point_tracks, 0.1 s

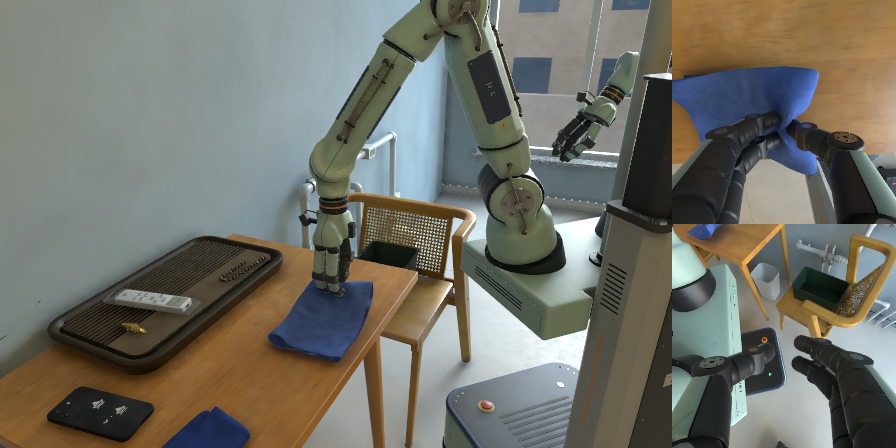R 659 -202 1408, -56 80 22, -4 -30 95, 23, tips 0 -23 176, 15 22 178, -15 21 178. L 2 132 1079, 4 91 40, 46 -37 81, 4, tips 0 14 177, 15 -13 179, -15 -14 179. Camera 1384, -4 -91 -41
0: (593.4, 117.0, 1.381)
1: (568.6, 153.6, 1.388)
2: (561.4, 151.2, 1.428)
3: (0.000, -0.023, 0.176)
4: (0.015, 0.022, 0.178)
5: (-0.015, 0.021, 0.178)
10: (334.0, 233.4, 1.031)
11: (338.5, 280.3, 1.089)
12: (333.4, 285.5, 1.069)
13: (0.000, 0.014, 0.177)
14: (0.015, -0.013, 0.179)
15: (-0.015, -0.014, 0.179)

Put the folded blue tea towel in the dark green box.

0: (593.5, 117.0, 1.381)
1: (568.7, 153.6, 1.388)
2: (561.4, 151.2, 1.429)
4: (0.015, 0.023, 0.178)
10: (334.6, 222.7, 1.036)
11: (338.7, 270.4, 1.093)
12: (334.6, 274.5, 1.077)
13: (0.000, 0.003, 0.173)
14: (0.015, -0.004, 0.175)
15: (-0.015, -0.005, 0.175)
